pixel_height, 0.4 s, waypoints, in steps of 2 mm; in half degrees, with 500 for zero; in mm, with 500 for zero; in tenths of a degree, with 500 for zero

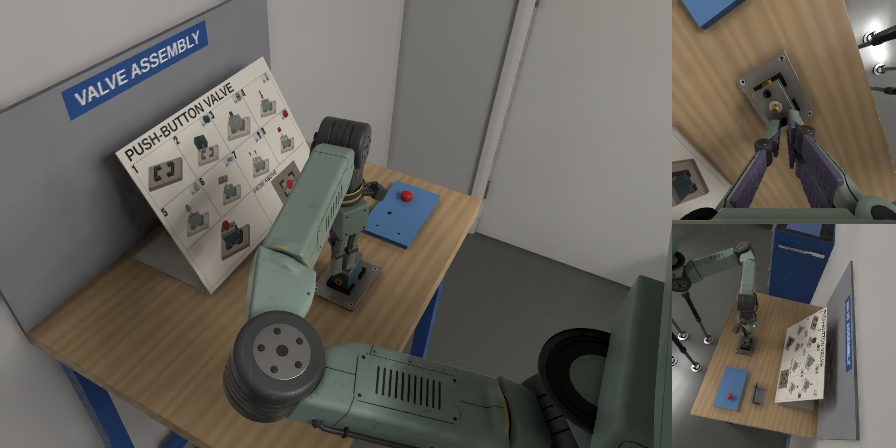R 24 684 668, 0 100 -1, 53 -1 -85, 8. Base. Camera 1628, 2 67 74, 100 -3 0

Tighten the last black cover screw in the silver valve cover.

R338258472500538500515
